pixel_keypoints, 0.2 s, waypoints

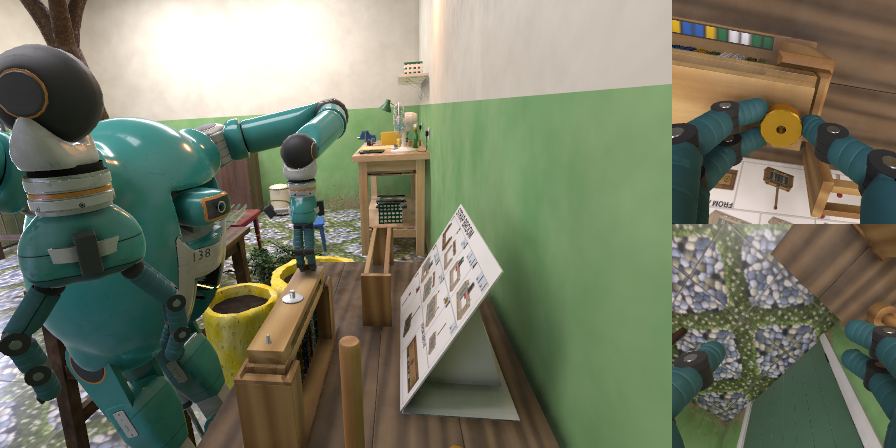R -207 127 365, 5 96 28, 81 -21 55, 84, tips 0 -51 145, 12 50 147, -12 50 147. L -60 80 849, 6 96 28, 4 -28 96, 21, tips 0 20 146, 12 -19 146, -12 -19 146. Base. Camera 504, -6 -96 -28

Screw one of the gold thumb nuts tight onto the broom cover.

R249520500208740496338670503t500500500i500500500m500501500 L467474501473548505470561498t500503500i500497500m500497500
